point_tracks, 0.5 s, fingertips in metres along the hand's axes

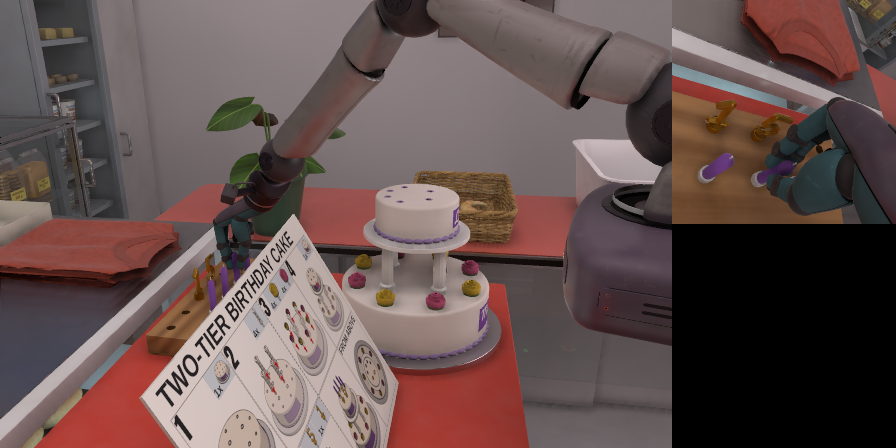R -187 70 1116, 2 94 34, -82 -18 54, 3, tips 15 37 124, 24 54 126, 6 55 125, -10 40 61, -21 40 55. Base. Camera 539, -2 -94 -35
0: (229.8, 199.5, 1.075)
1: (239.4, 261.8, 1.110)
2: (230.5, 259.1, 1.122)
3 thumb: (0.015, 0.037, 0.124)
4 index: (0.024, 0.054, 0.126)
5 middle: (0.006, 0.055, 0.125)
6 ring: (-0.010, 0.040, 0.061)
7 little: (-0.021, 0.040, 0.055)
base: (0.000, 0.000, 0.000)

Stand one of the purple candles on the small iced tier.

0: (245.1, 145.4, 1.035)
1: (253.9, 211.7, 1.071)
2: (246.1, 209.7, 1.082)
3 thumb: (0.017, 0.047, 0.121)
4 index: (0.023, 0.047, 0.124)
5 middle: (0.006, 0.051, 0.123)
6 ring: (-0.010, 0.041, 0.057)
7 little: (-0.021, 0.040, 0.053)
